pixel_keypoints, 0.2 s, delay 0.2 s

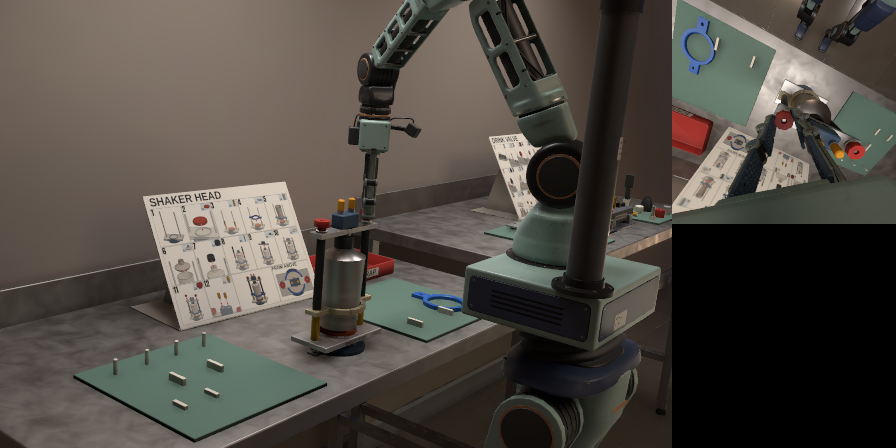R 67 -37 1712, -6 97 22, 2 22 -97, 31. Base. Camera 619, 7 -97 -22

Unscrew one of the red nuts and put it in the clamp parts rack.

R535387500522470492540475507 B500500500
